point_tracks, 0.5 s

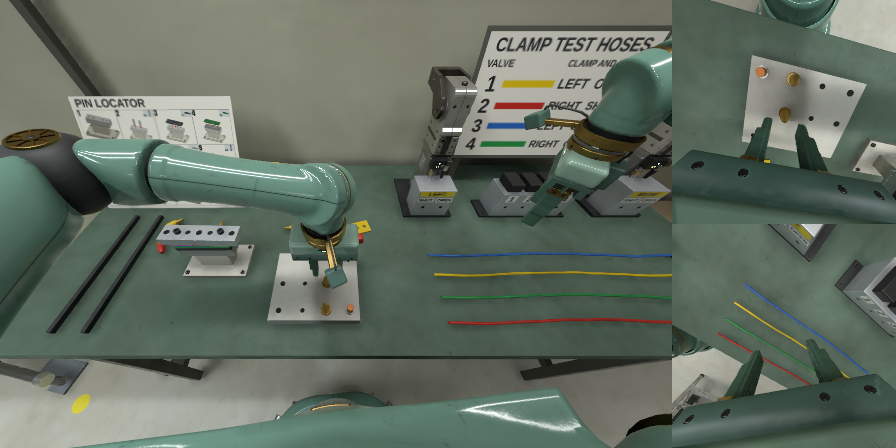R 371 -31 416, 1 64 77, 65 -59 48, 61. L -19 93 456, 0 64 77, -100 0 0, 33. Base. Camera 502, 0 -64 -77
0: (591.2, 148.8, 0.324)
1: (529.7, 219.2, 0.396)
2: (539.4, 195.1, 0.435)
10: (323.2, 232.8, 0.364)
11: (312.6, 268.5, 0.456)
12: (338.8, 268.5, 0.456)
base: (0.000, 0.000, 0.000)

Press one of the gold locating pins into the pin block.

0: (591.3, 148.9, 0.324)
1: (529.6, 219.1, 0.397)
2: (539.4, 195.1, 0.435)
10: (322.8, 245.3, 0.391)
11: (312.8, 276.5, 0.484)
12: (337.6, 276.5, 0.484)
